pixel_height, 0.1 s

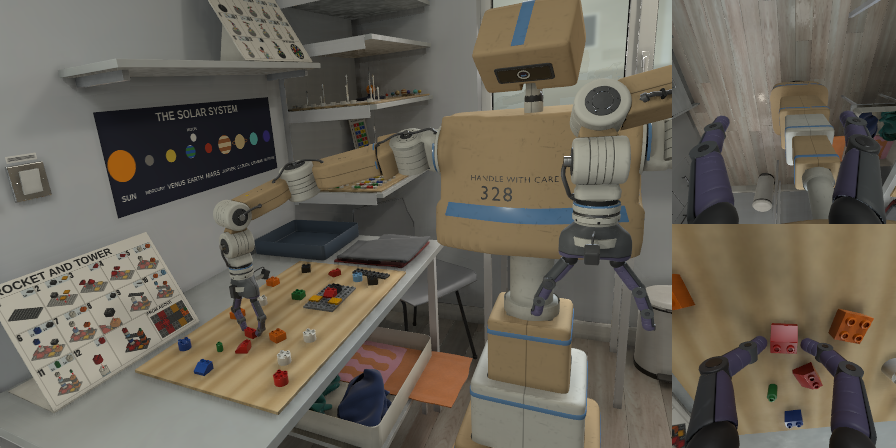R -277 560 1067, 0 100 0, 77 0 -64, 39, tips 0 -28 146, 0 28 146. L 353 358 630, 0 100 0, -88 0 48, 126, tips 0 75 146, 0 -74 147. Base. Camera 591, -3 27 96, 100 10 0

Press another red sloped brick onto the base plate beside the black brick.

R250327031500500500479t500513500i500488500 L589313234
